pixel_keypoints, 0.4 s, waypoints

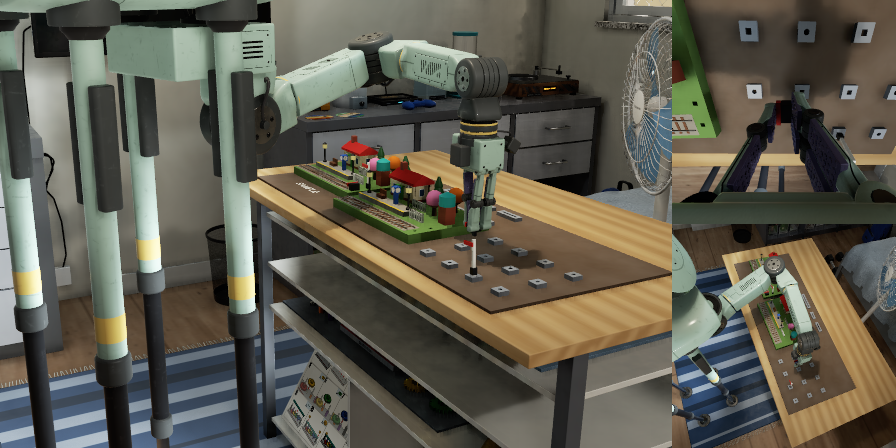R 245 -10 1418, 1 96 29, 45 25 -86, 16. Base. Camera 478, 0 -96 -29

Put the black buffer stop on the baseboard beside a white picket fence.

R595377546588470542597475548 B500500500
